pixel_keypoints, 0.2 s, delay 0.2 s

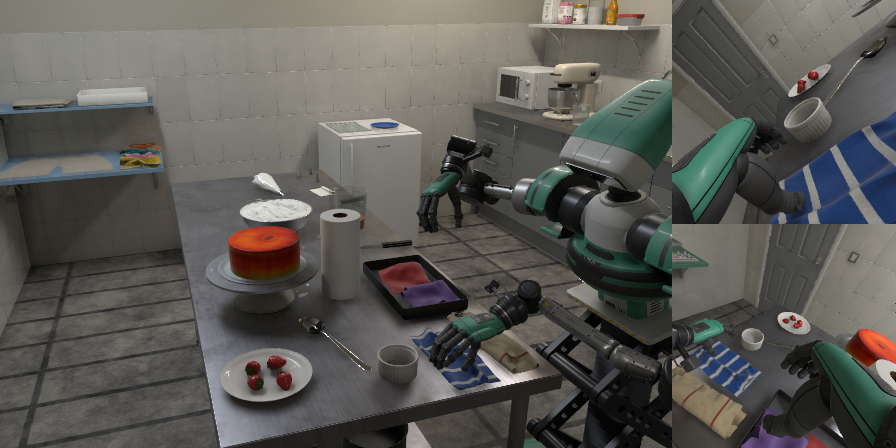R 277 3 1476, 13 99 1, -84 12 -53, 66, tips 15 6 124, 21 88 125, 4 87 125, -12 88 122, -28 89 109. L 248 299 1273, -39 90 18, 86 28 42, 69, tips 15 -5 124, 21 -89 125, 4 -89 125, -12 -90 122, -28 -92 108. Base. Camera 1594, -1 -94 -34

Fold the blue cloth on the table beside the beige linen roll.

R602428501620495500596501503t500499500i500500500r500500500l500500500 L636632501628710502594698499t500500500i500500500m500500500r500500500l500500500 B500500500
